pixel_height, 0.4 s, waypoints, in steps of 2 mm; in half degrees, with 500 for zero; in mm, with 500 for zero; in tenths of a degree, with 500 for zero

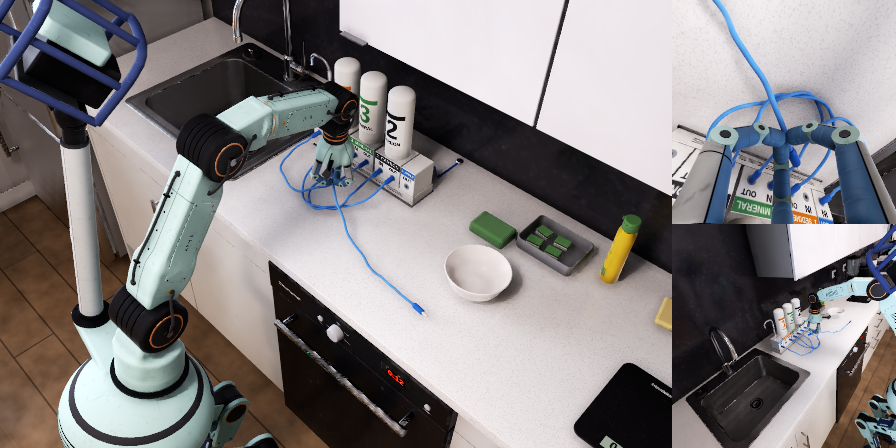R -7 1085 1232, -2 100 8, -74 -7 67, 1, tips 0 -7 132, 9 6 134, -7 0 132. Base. Camera 2080, 0 71 71, 100 0 0

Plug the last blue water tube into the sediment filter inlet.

R314161498500553501499t500509493i485491487m514495488 B500500500
